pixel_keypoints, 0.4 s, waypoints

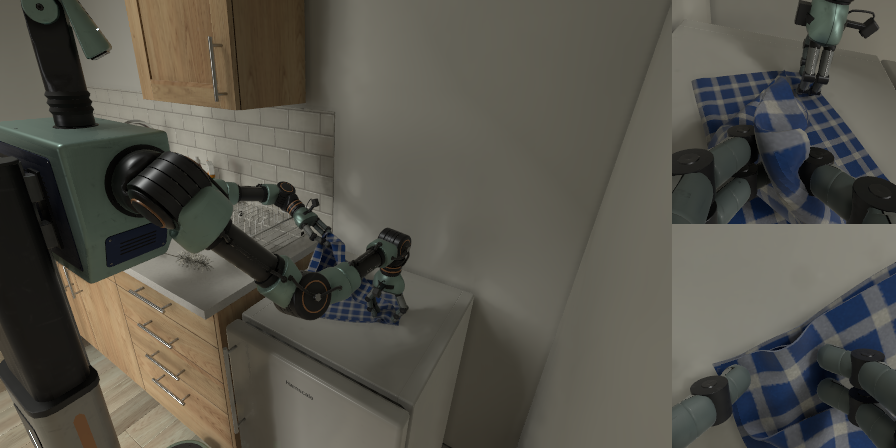R 144 263 1041, -4 90 42, -85 -26 47, 40, tips 0 -29 145, 12 28 146, -12 28 146. L -28 60 1162, 66 69 -30, -56 19 -81, 0, tips 0 6 147, 12 -6 147, -12 -6 148. Camera 683, 2 -91 -41

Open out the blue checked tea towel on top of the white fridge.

R552580499551633508545629490t500527492i500478495m500478495 L467489500488528497493524504t500473484i500521489m500521489
